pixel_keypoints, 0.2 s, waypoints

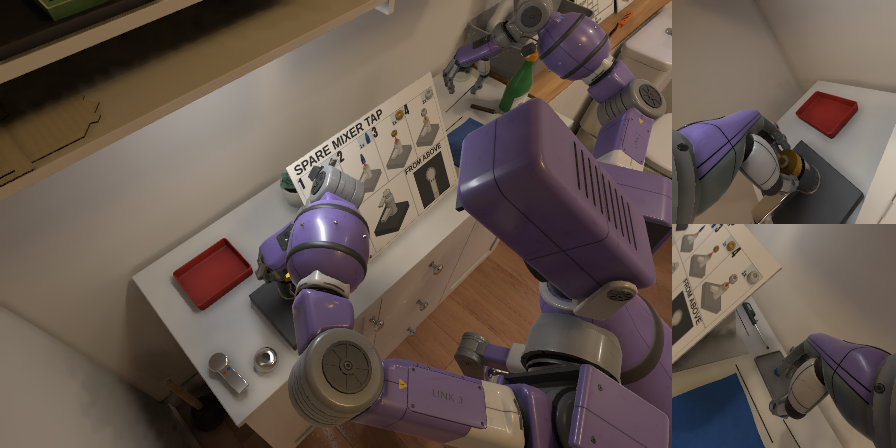R 326 -349 1053, 1 57 82, -98 -16 13, 38, tips 15 20 124, 24 73 126, 7 74 125, -10 40 66. L -99 86 799, 0 57 82, 90 -35 24, 37, tips 15 -20 124, 23 -71 125, 6 -71 125, -10 -43 56. Camera 825, -2 -57 -82

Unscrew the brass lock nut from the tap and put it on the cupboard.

R637231500638298500612294501t500500500i500500500m499499500r500500500 L440514500458558498438570503t502494499i499502499m500502499r500500500
